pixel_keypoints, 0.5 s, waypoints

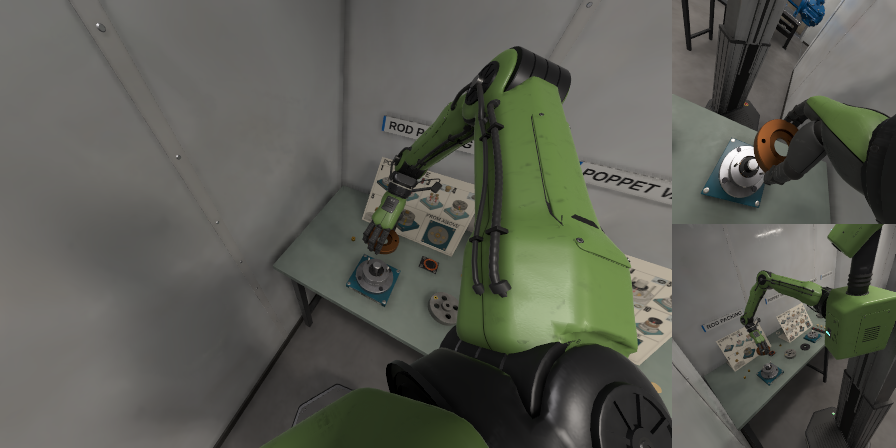R 149 39 677, 3 64 77, -62 61 -49, 89, tips 17 1 125, 22 105 124, 3 105 125, -23 93 123. Base. Head -26 49. Camera 803, 0 -66 -75

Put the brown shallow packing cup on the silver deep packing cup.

R547518639549535612535564630t499534497i498485503m501488501r503491500 B500500500
